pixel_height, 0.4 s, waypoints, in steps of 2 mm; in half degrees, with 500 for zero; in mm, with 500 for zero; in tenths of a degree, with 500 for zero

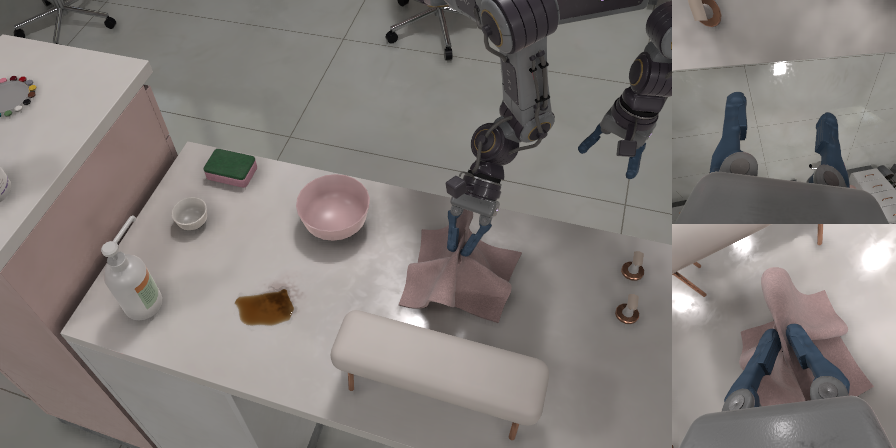R 125 941 664, -35 67 -66, -88 0 47, 6. L 384 880 787, -18 98 -2, -78 -13 62, 72. Base. Camera 1804, -7 79 61, 100 9 0

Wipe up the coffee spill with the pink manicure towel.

R418227466499511500499 L608157462 B500500500
